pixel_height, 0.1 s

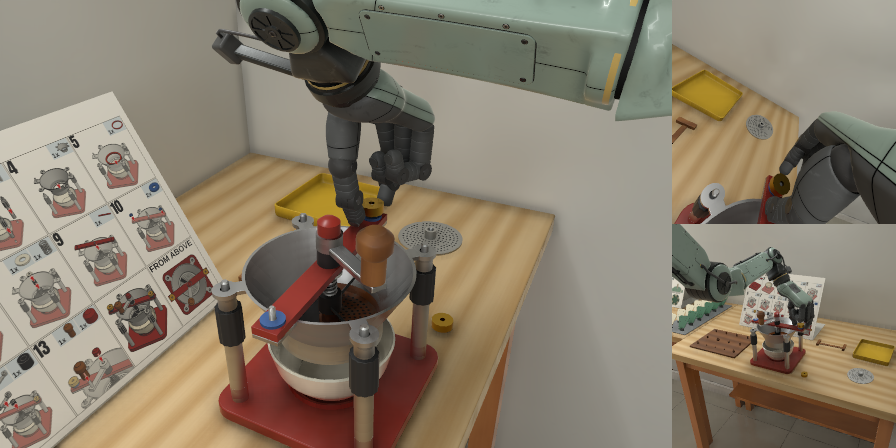R 33 296 565, -1 100 0, 65 0 76, 18, tips 19 30 148, 20 83 150, 8 52 89, -13 49 80. Base. Camera 482, -1 50 87, 100 2 0

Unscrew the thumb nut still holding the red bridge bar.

R371199187499515499499t500500500i500500500m500500500r500500500
